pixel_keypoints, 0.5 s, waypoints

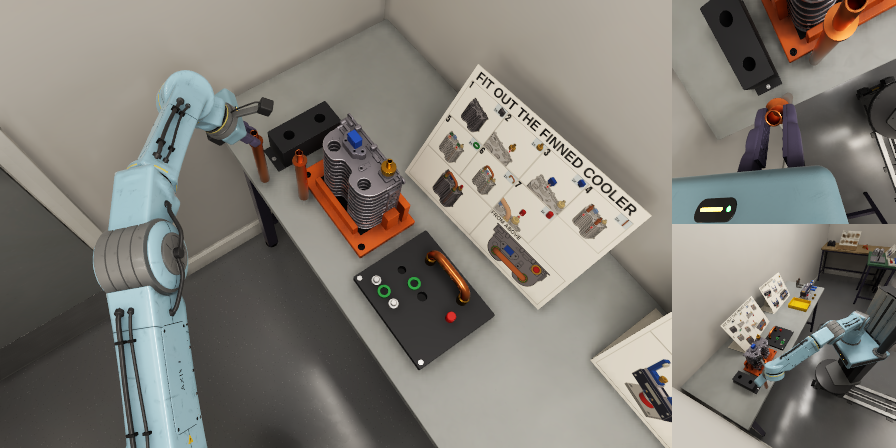R -167 -171 1070, 47 21 86, 32 86 -39, 15. Base. Camera 1081, 0 -42 -91

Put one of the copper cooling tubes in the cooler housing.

R378327475417356475419368480 B500500500
